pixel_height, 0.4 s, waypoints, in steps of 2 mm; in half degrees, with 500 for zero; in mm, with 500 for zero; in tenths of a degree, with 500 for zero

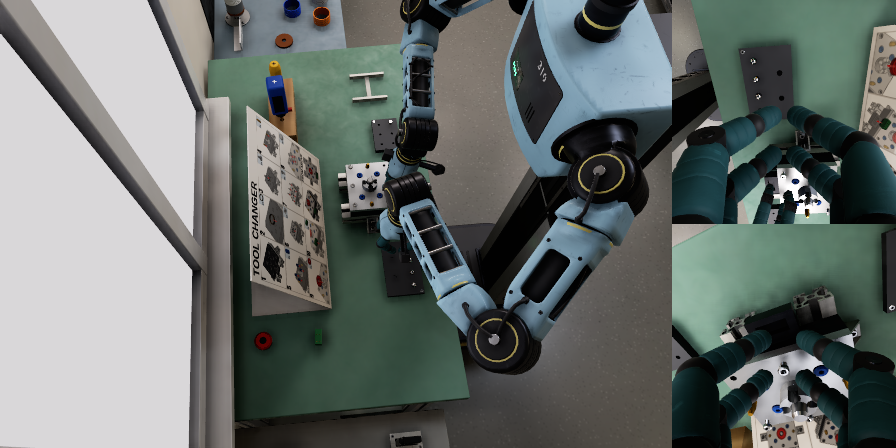R 118 1168 639, -15 99 3, -26 -1 -97, 18, tips 19 -17 131, 19 17 131, -19 17 131, -19 -17 131. L 107 1073 440, 0 100 0, -100 0 -1, 3, tips 19 10 131, 19 -10 131, -19 -9 131, -19 10 131. Base. Camera 2106, -2 91 41, 100 2 0

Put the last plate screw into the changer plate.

R396157482499502495501t500500500i500499500m500500500r500500500 L396241517500500500499t500500499i500501500m500500500r500500500 B500500500
